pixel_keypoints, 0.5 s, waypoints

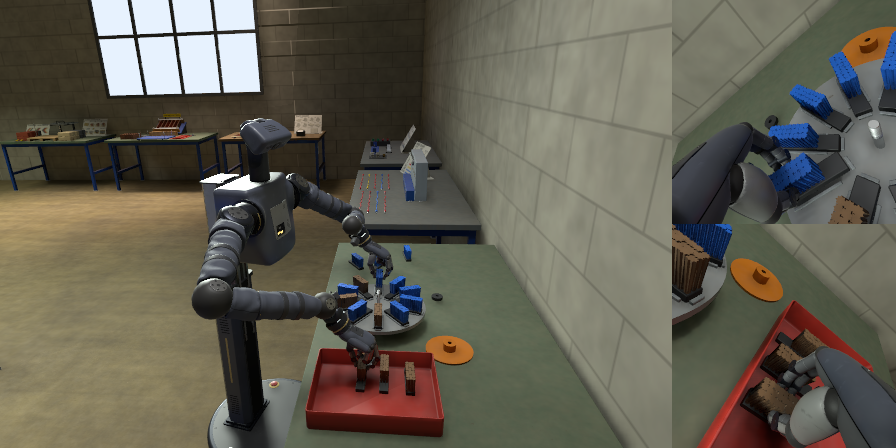R 77 404 1236, 3 94 33, 99 1 -11, 17, tips 15 30 124, 23 63 126, 5 62 125, -10 43 56, -22 42 51. L 166 194 1610, 3 94 33, -99 -1 12, 17, tips 15 -30 124, 23 -62 125, 7 -62 125, -10 -43 56, -22 -42 51. Base. Camera 1645, -3 -94 -33

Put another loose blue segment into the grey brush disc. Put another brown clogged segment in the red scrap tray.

R525653500517705500534706499t500492501i500507500m500507500r500500501l500500500 L542537506540581504545580505t503472489i498514495m499514494r500500500l501501501 B500500500
